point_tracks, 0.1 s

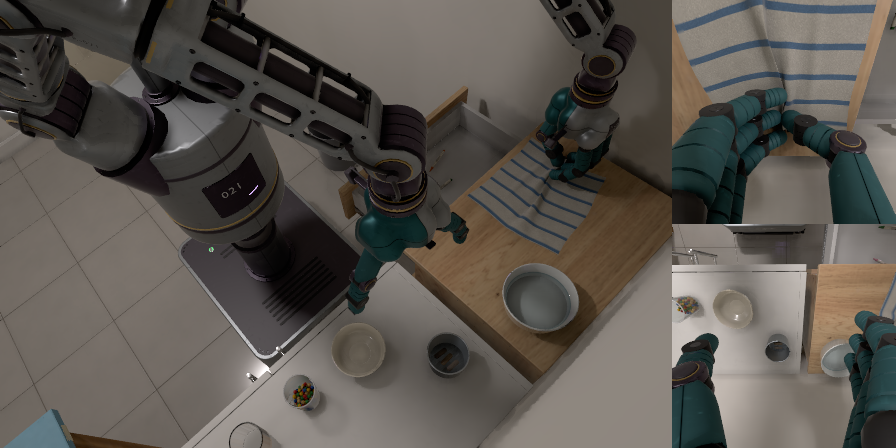R 125 70 887, 15 49 86, 74 -63 23, 202, tips 0 -119 232, 37 116 235, 0 116 235, -37 116 235. L 576 -160 1201, 16 49 86, -65 -61 46, 0, tips 0 10 229, 37 -8 233, 0 -16 235, -37 -7 232. Camera 1220, -15 -49 -86
0: (399.6, 230.0, 0.783)
1: (358.5, 299.4, 0.862)
2: (442.4, 223.1, 0.912)
3: (0.000, -0.119, 0.232)
4: (0.037, 0.116, 0.235)
5: (0.000, 0.116, 0.235)
6: (-0.037, 0.116, 0.235)
10: (574.3, 129.3, 1.098)
11: (557.7, 158.3, 1.206)
12: (564.6, 162.6, 1.196)
13: (0.000, 0.010, 0.229)
14: (0.037, -0.008, 0.233)
15: (0.000, -0.016, 0.235)
16: (-0.037, -0.007, 0.232)

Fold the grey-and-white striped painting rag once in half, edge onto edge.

0: (405.7, 226.3, 0.790)
1: (370.2, 297.7, 0.864)
2: (442.5, 219.4, 0.921)
3: (0.000, -0.109, 0.232)
4: (0.037, 0.107, 0.235)
5: (0.000, 0.107, 0.235)
6: (-0.037, 0.107, 0.235)
10: (574.8, 128.3, 1.094)
11: (558.0, 157.4, 1.202)
12: (564.9, 161.7, 1.192)
13: (0.000, 0.003, 0.226)
14: (0.037, -0.007, 0.232)
15: (0.000, -0.007, 0.232)
16: (-0.037, -0.006, 0.232)
